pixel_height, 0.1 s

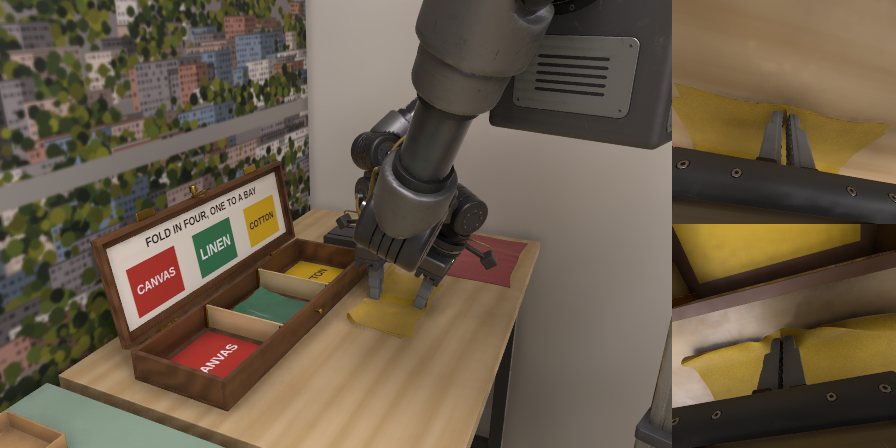R 76 540 1035, -1 100 0, 44 0 90, 2. L 162 537 994, -27 95 13, -44 0 -90, 7. Base. Camera 553, 0 35 93, 100 1 0

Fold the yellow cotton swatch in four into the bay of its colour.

R375292010500500500499 L420300014500500500533 B500500500
